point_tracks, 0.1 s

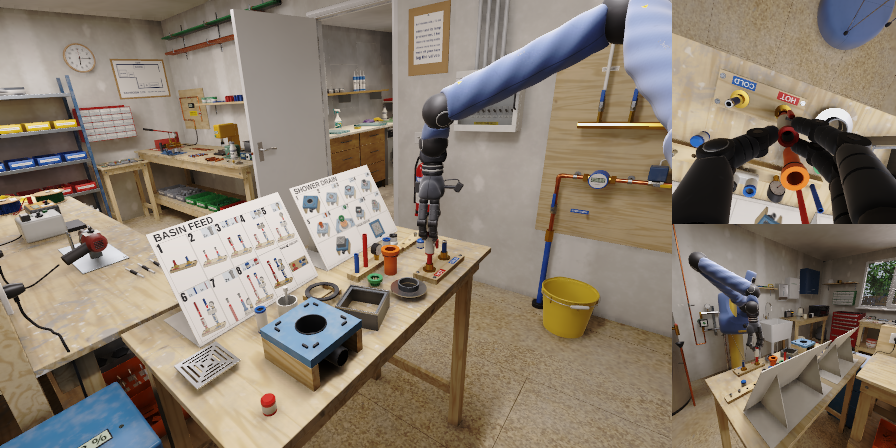R 286 25 1069, 5 95 30, -44 29 -85, 13, tips 0 -17 175, 15 18 177, -15 19 177. Base. Camera 560, -7 -93 -35
0: (430.9, 192.5, 1.034)
1: (431.0, 229.8, 1.083)
2: (428.6, 233.2, 1.055)
3: (0.000, -0.017, 0.175)
4: (0.015, 0.018, 0.177)
5: (-0.015, 0.019, 0.177)
base: (0.000, 0.000, 0.000)

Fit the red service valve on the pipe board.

0: (431.2, 194.4, 1.035)
1: (430.8, 232.2, 1.079)
2: (429.3, 234.3, 1.062)
3: (0.000, 0.008, 0.163)
4: (0.015, -0.003, 0.167)
5: (-0.015, -0.004, 0.166)
